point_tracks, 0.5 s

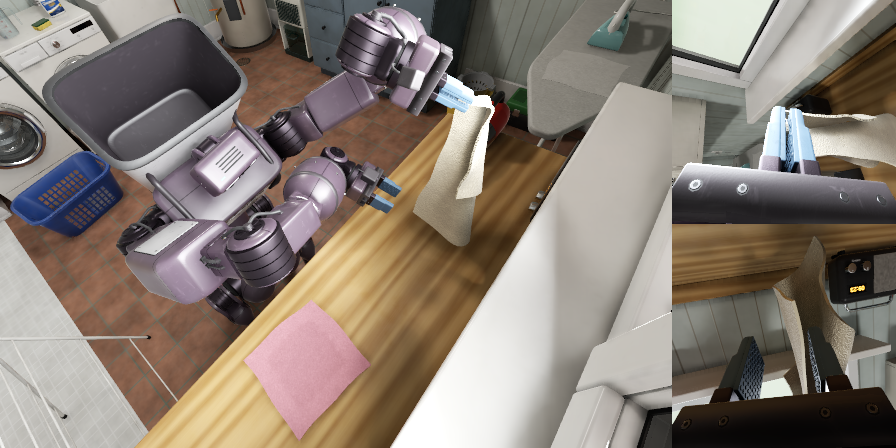R 138 -64 832, 86 50 2, 44 -77 47, 46. L 197 -195 510, 90 43 7, -36 64 67, 3. Camera 820, -11 -56 -82
0: (348.7, 173.8, 0.830)
1: (384.9, 207.4, 0.817)
2: (394.2, 188.4, 0.847)
10: (393.4, 61.6, 0.502)
11: (457.2, 104.4, 0.518)
12: (466.6, 90.9, 0.503)

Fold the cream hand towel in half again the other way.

0: (361.7, 167.8, 0.856)
1: (392.0, 204.3, 0.833)
2: (405.0, 187.4, 0.860)
10: (393.4, 64.4, 0.507)
11: (456.8, 106.7, 0.523)
12: (466.1, 93.2, 0.507)
